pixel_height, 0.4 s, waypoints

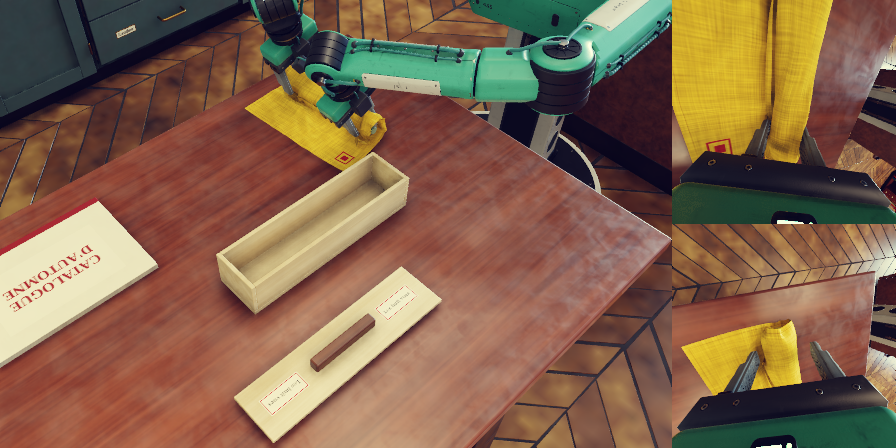R -58 881 1147, 22 95 21, 70 -30 65, 75. L 60 896 1024, 31 91 29, 66 -42 62, 40. Camera 922, 1 76 65, 100 -1 0

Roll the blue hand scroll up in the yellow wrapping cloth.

R303073040480500522500 L360120026500500500496
